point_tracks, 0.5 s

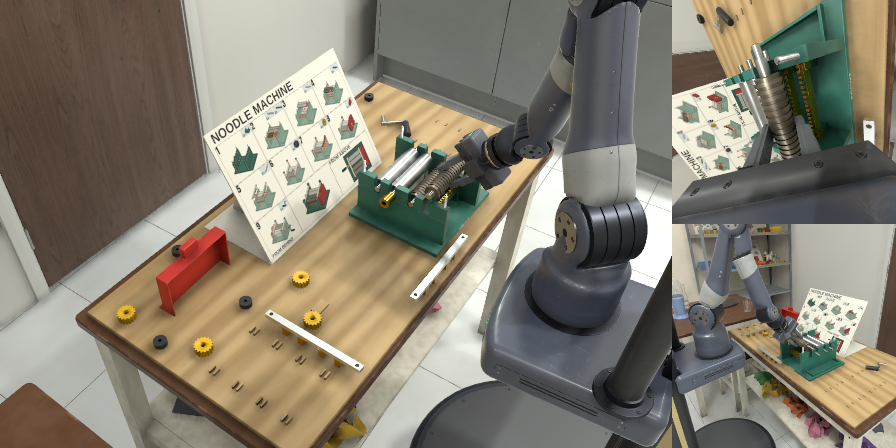R 238 -103 1413, -56 27 79, 60 79 16, 33. Base. Camera 1791, 1 -73 -69
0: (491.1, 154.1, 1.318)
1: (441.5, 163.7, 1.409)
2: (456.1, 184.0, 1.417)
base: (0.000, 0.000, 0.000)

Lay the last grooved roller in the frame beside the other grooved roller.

0: (490.5, 159.4, 1.328)
1: (445.5, 174.6, 1.421)
2: (451.2, 182.6, 1.424)
